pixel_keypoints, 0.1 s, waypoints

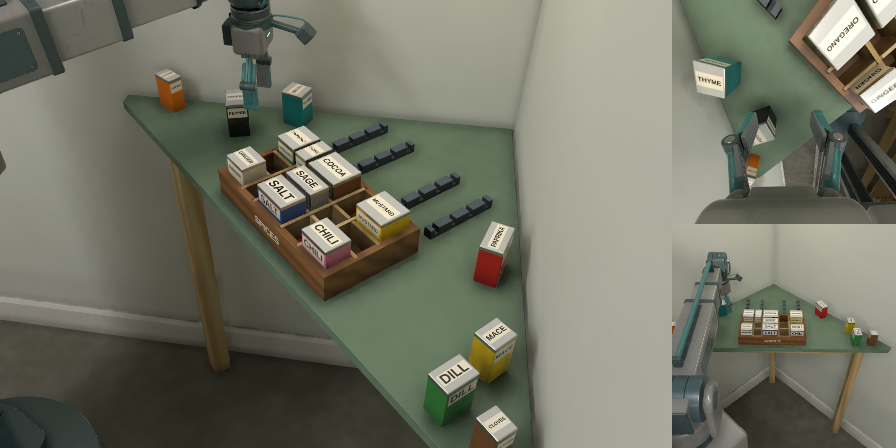R -136 -230 1152, 0 75 66, -20 65 -74, 67. Camera 711, 0 -75 -66

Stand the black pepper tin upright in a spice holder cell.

R407197516418276515409312515
